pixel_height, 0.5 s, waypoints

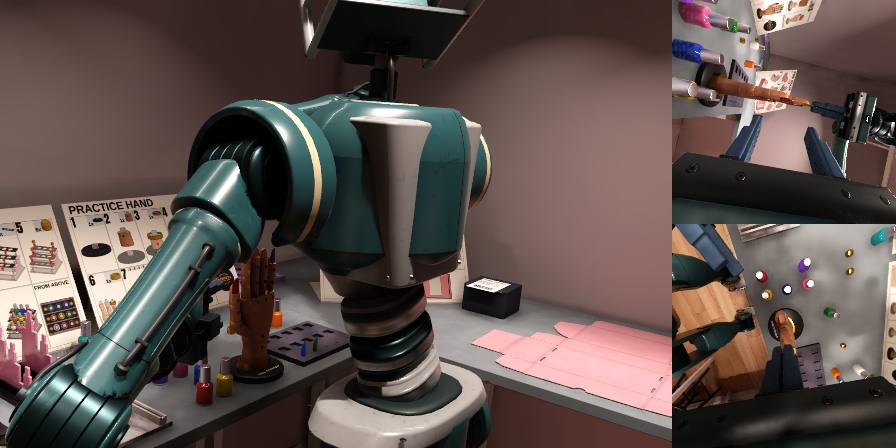R -139 266 1178, -3 100 2, -80 -3 60, 2. L -172 344 1045, 26 0 97, 0 -100 0, 56. Base. Camera 527, 1 18 98, 100 -7 0

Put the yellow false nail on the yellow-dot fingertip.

R247245255500500500498 L215305183
